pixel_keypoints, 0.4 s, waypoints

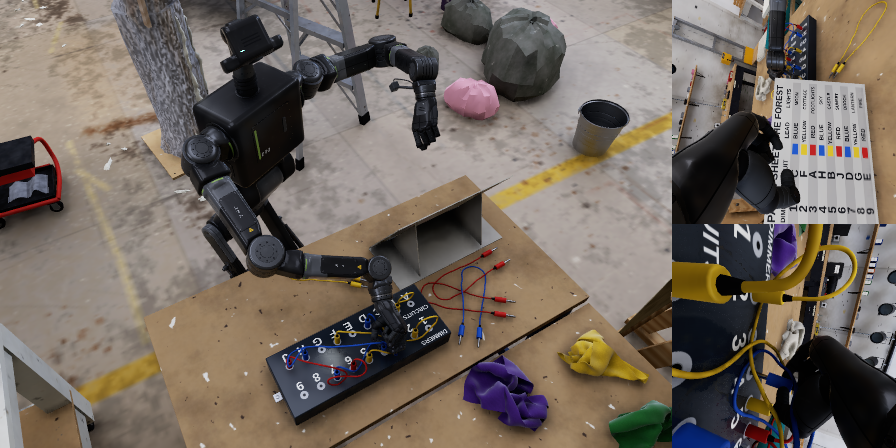R 126 344 1350, -40 92 5, 85 39 -35, 3, tips 17 34 106, 18 58 108, 6 45 63, -10 43 56, -22 41 51. L 286 -244 1530, 42 70 58, 39 -71 58, 16, tips 17 -25 106, 17 -69 108, 7 -44 74, -10 -40 66, -21 -39 59. Base. Camera 1365, -3 -64 -77

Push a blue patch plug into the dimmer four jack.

R563627501544685500548689502t502517491i504483489m500499500r501500500l501499501 L579332500594374502590388498t500501501i500500500m500500500r500500499l500500500
